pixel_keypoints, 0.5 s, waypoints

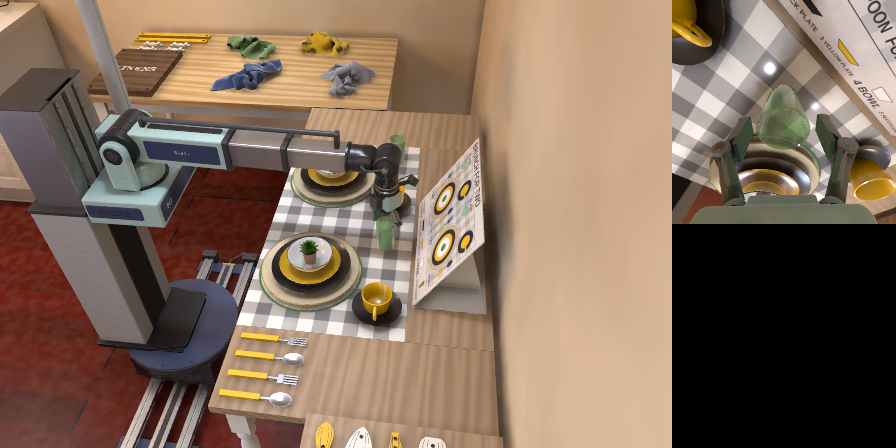R 142 4 1591, 4 73 68, 58 53 -61, 76. Camera 1181, -4 -73 -68

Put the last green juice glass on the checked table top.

R530442444525484442536504452
